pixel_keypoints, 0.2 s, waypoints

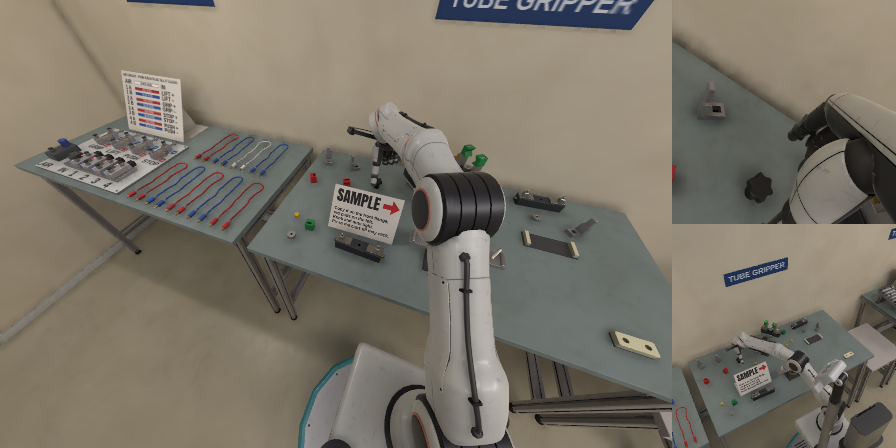R 182 -221 921, 0 65 76, 42 -69 59, 98, tips 21 -15 176, 22 147 177, 9 62 109, -14 57 94, -30 56 85. Base. Camera 643, 0 -65 -76

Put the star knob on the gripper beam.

R548378500538432496547406504t500499500i499502500m500500496r500500500l500500500
